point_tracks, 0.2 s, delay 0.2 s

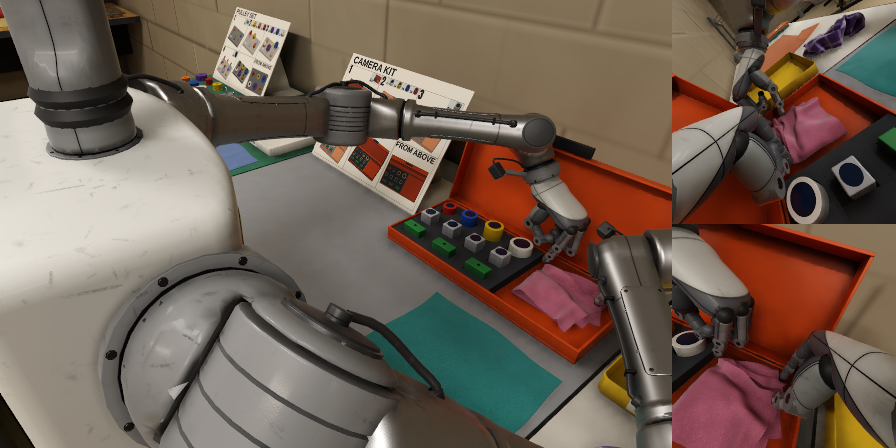R 471 122 802, -21 63 75, 77 -36 52, 12, tips 15 31 134, 16 71 136, 7 47 80, -11 43 71. L 403 61 880, 0 83 56, -60 -45 66, 0, tips 22 -48 87, 19 -52 135, 6 -47 80, -11 -43 72. Base. Camera 585, 0 -83 -56
0: (656.3, 252.7, 0.713)
1: (601.6, 297.0, 0.794)
2: (610.1, 288.9, 0.810)
3: (0.015, 0.031, 0.134)
4: (0.016, 0.071, 0.136)
5: (0.007, 0.047, 0.080)
6: (-0.011, 0.043, 0.071)
10: (564.2, 201.4, 0.812)
11: (541.9, 252.6, 0.886)
12: (551.4, 257.8, 0.873)
13: (0.022, -0.048, 0.087)
14: (0.019, -0.052, 0.135)
15: (0.006, -0.047, 0.080)
16: (-0.011, -0.043, 0.072)
base: (0.000, 0.000, 0.000)

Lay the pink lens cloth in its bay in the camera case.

0: (660.2, 239.9, 0.697)
1: (605.2, 288.4, 0.776)
2: (614.1, 280.2, 0.794)
3: (0.015, 0.032, 0.134)
4: (0.015, 0.073, 0.135)
10: (563.2, 186.0, 0.798)
11: (540.9, 239.8, 0.871)
12: (550.8, 244.6, 0.858)
13: (0.023, -0.047, 0.087)
14: (0.018, -0.052, 0.135)
